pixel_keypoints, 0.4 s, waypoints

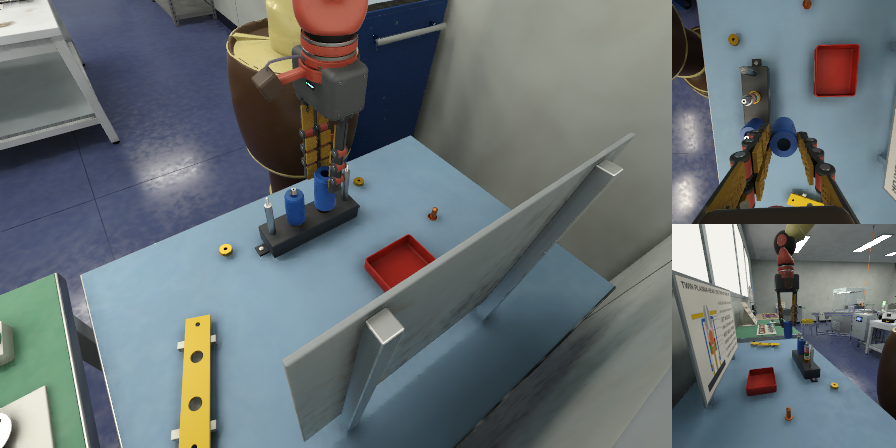R -16 -81 517, -4 63 77, 59 64 -49, 35. Camera 1377, 4 -64 -76

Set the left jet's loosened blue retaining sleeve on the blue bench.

R490467486485529489491566485
